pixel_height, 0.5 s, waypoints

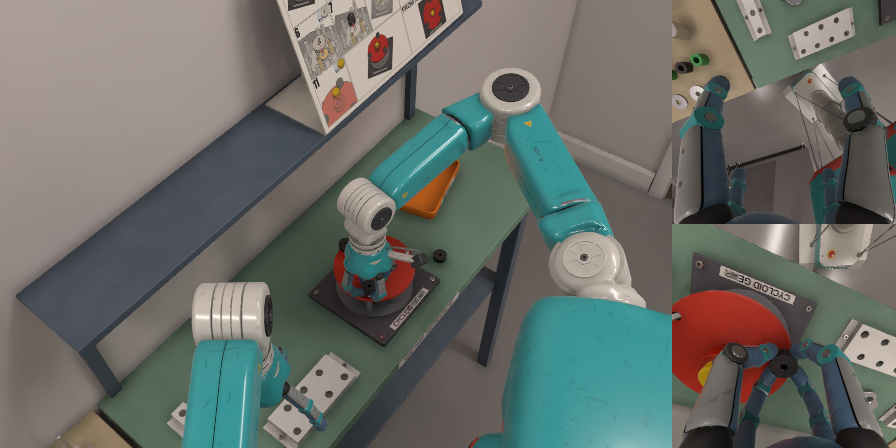R 7 993 685, 1 100 -1, -89 0 -45, 21, tips 0 -18 123, 17 0 123, 0 17 122, -17 0 123. L -131 778 358, 0 100 0, 27 0 96, 126, tips 0 73 123, 73 0 123, 0 -73 123, -73 0 123. Camera 1100, -4 77 64, 100 5 0

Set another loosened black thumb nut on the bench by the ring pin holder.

R350292110500582499485t500516491i477499488m500480489r523499487 L262409322
